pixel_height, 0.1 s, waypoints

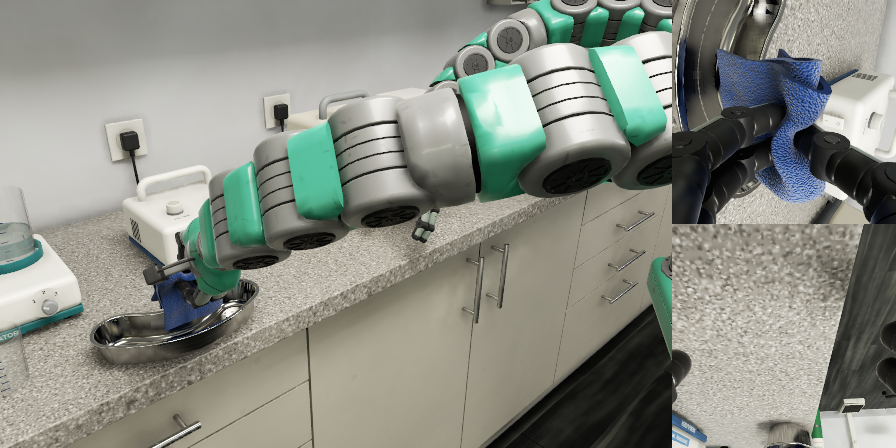R 103 416 932, -38 86 -33, 64 -1 -76, 110, tips 0 -64 145, 12 63 147, -12 63 146. L -202 354 630, -48 61 63, -37 -79 49, 3, tips 0 13 145, 12 -7 147, -12 -7 147. Camera 473, -1 41 91, 100 2 0

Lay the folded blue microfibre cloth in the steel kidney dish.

R395222057501500500501t500499500m500500500 L192285107500500499497t500476487i500520490m500520490
